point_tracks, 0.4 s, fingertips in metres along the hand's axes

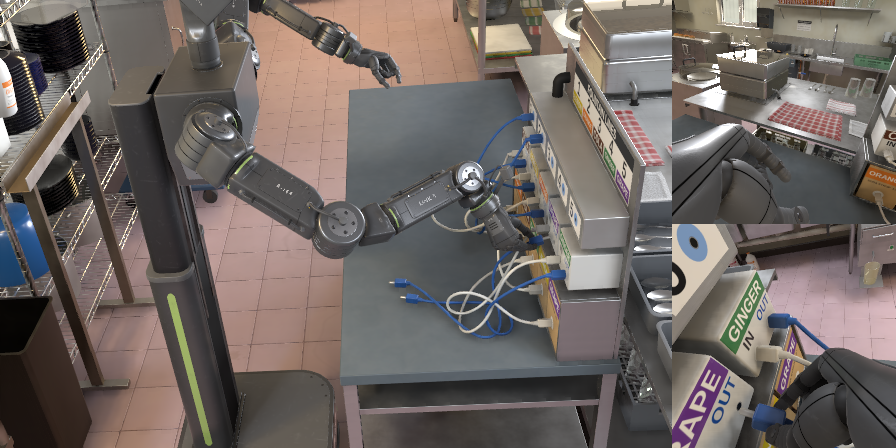R 412 36 1653, 80 27 53, 2 87 -49, 4, tips 10 27 104, 13 50 105, 6 37 53, -8 36 47, -18 35 43. L 148 -373 2067, 50 86 -9, -78 40 -48, 15, tips 13 -20 104, 13 -59 105, 5 -36 63, -8 -34 55, -18 -33 50. Base. Camera 1178, -9 -83 -55
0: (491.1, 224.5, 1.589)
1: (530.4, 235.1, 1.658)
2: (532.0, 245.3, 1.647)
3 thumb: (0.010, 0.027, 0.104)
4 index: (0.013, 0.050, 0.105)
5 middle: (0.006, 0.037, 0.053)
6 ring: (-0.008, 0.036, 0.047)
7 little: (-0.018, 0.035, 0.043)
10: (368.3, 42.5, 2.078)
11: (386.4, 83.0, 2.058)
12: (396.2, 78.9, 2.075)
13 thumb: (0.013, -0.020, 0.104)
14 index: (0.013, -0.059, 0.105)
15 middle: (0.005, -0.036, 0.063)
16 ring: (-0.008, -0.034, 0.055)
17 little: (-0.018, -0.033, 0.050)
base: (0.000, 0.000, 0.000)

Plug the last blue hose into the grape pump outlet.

0: (491.7, 225.1, 1.588)
1: (530.8, 236.9, 1.657)
2: (532.1, 245.3, 1.647)
3 thumb: (0.016, 0.054, 0.093)
4 index: (0.019, 0.022, 0.090)
5 middle: (0.006, 0.038, 0.053)
7 little: (-0.018, 0.034, 0.043)
10: (368.3, 42.5, 2.078)
11: (386.5, 83.0, 2.058)
12: (396.2, 78.9, 2.075)
17 little: (-0.018, -0.033, 0.049)
